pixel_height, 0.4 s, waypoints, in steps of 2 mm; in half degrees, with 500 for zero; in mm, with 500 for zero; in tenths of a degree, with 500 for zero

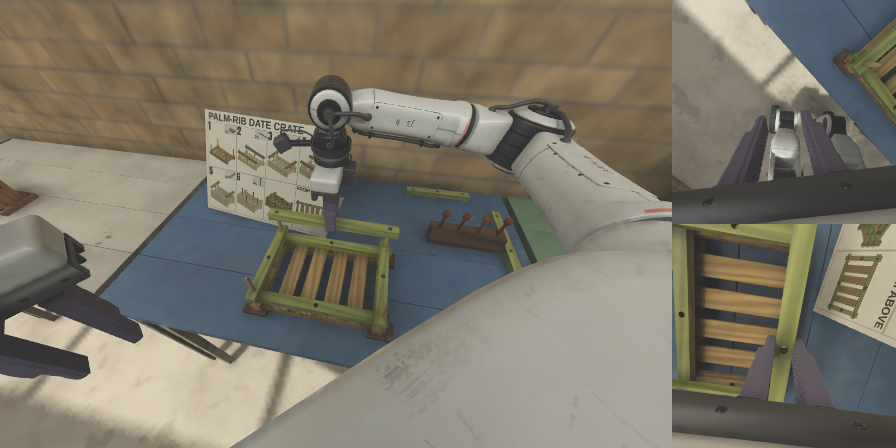R -10 387 354, -1 100 0, 18 0 98, 21. L -271 292 67, 0 100 0, 73 0 69, 42. Base. Camera 1330, 0 75 67, 100 0 0

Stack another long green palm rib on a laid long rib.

R331223466500500500479 L103346519 B500500500
